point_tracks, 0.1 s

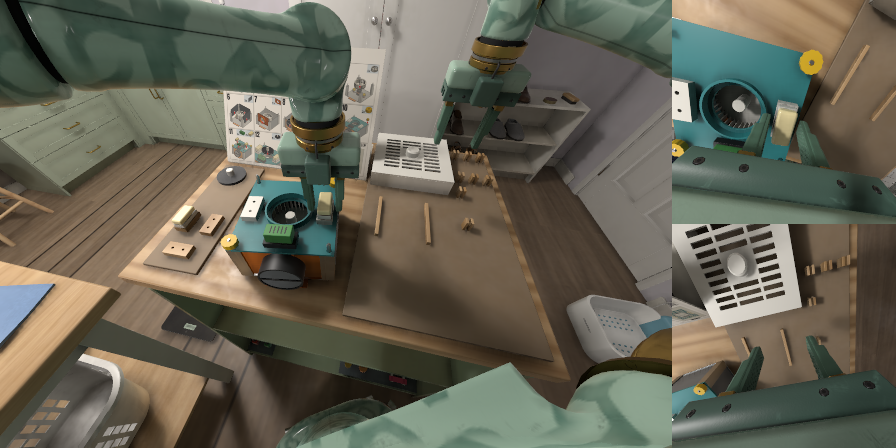R 238 -167 439, 0 64 77, 98 17 -14, 60. L -19 -38 398, 2 64 76, 100 3 -6, 38. Base. Head -17 50. Camera 1263, 0 -64 -77
0: (488.7, 65.3, 0.346)
1: (435.1, 135.4, 0.444)
2: (478.0, 140.0, 0.433)
10: (318.7, 138.7, 0.306)
11: (340.4, 202.1, 0.396)
12: (307.9, 201.3, 0.399)
base: (0.000, 0.000, 0.000)
head: (-0.296, 0.874)

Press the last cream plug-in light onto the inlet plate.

0: (488.5, 65.3, 0.347)
1: (435.0, 135.4, 0.444)
2: (477.9, 140.0, 0.433)
10: (318.4, 134.4, 0.301)
11: (340.5, 199.6, 0.391)
12: (307.5, 198.8, 0.394)
